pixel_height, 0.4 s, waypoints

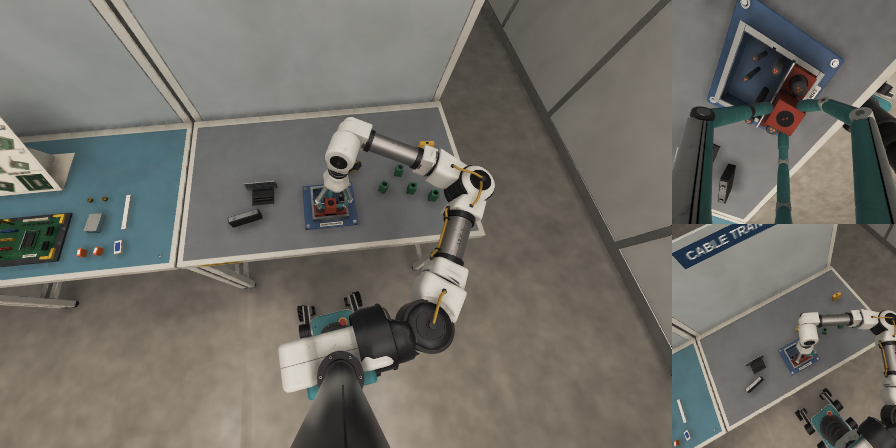R -20 835 410, -12 99 -1, 11 0 -99, 39, tips 0 -23 198, 23 13 199, -25 13 200. Base. Camera 945, 0 93 36, 100 0 0

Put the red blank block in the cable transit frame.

R331201107500500499485t500502500i488497497m513498497
